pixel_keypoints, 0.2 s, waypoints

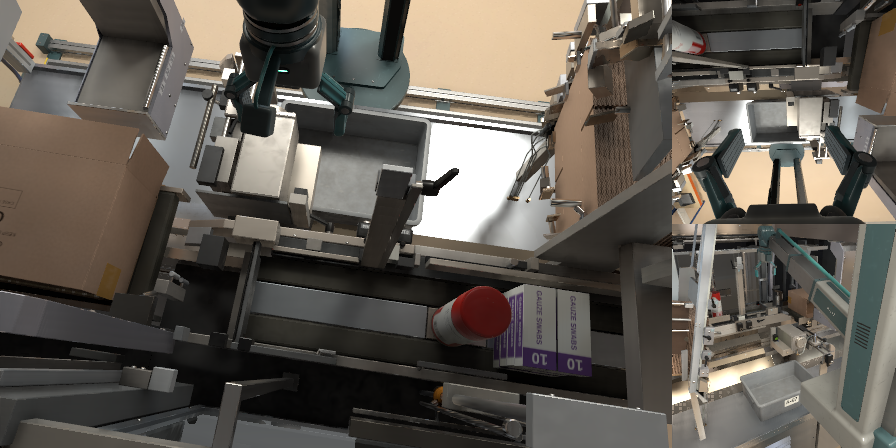R -50 -118 513, -2 41 91, -99 -14 4, 96. Camera 1691, 1 -32 -95

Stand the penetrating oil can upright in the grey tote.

R517243529559366525464347524
